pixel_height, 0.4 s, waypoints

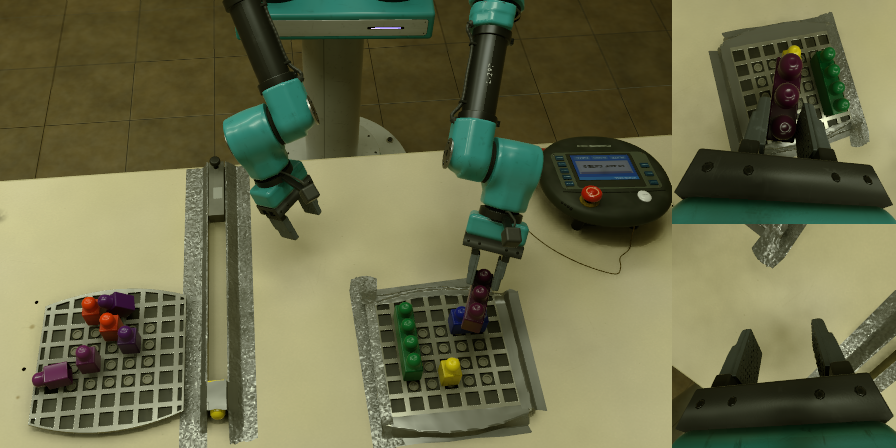R -55 1046 724, 39 88 -28, -59 0 -81, 57. L 254 1014 587, -20 71 -68, -96 1 29, 31. Camera 1168, 1 83 56, 100 -1 0

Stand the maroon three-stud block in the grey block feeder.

R291216122498472496500 L437245148501554500469
